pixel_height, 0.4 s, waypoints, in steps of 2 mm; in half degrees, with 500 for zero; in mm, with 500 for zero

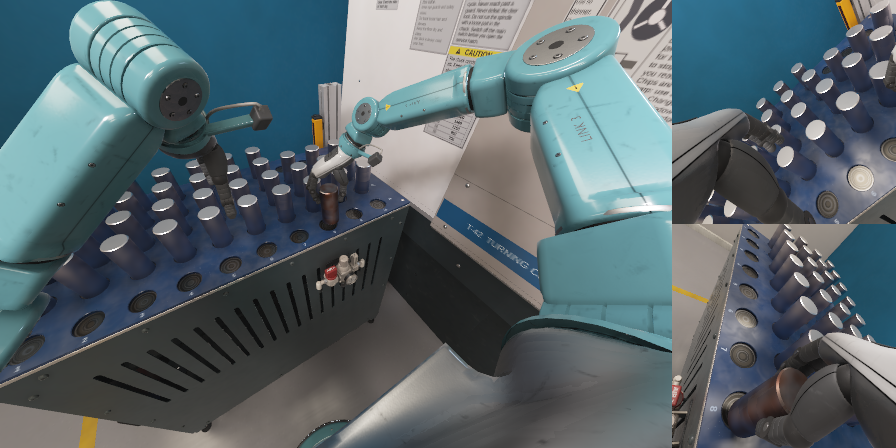R -18 368 485, 4 100 0, -100 4 2, 42, tips 15 18 125, 24 75 125, 5 75 126. L -199 234 323, 0 100 0, 52 0 -86, 96, tips 15 12 123, 21 -106 124, 4 -106 125. Camera 1404, 0 69 72, 100 0 0

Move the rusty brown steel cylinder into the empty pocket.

R367181521501500494485t503534490i498483496m500482494 L221192586
